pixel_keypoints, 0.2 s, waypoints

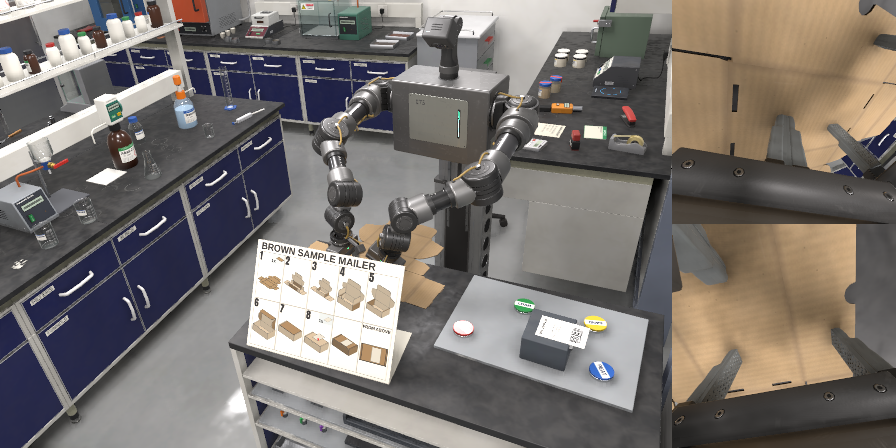R 30 155 1773, 9 83 54, -58 49 -65, 110. L 132 159 1751, -19 57 80, -78 -58 23, 0. Base. Camera 1995, -9 -84 -54

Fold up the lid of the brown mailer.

R505527500520557500497590501 L550549503538576503543581503 B500500500
